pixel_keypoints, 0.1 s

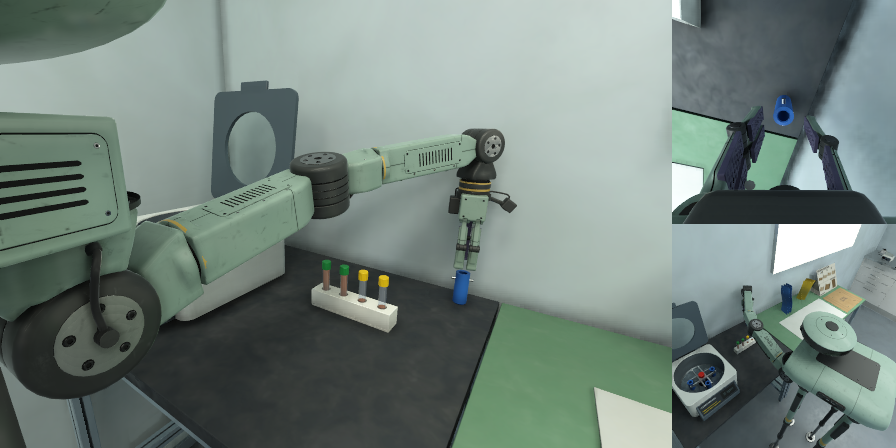R 291 74 752, -3 96 27, 30 -25 92, 52. Base. Camera 385, 2 -96 -27

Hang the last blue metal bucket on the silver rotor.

R634470499628557500626539500 B500500500
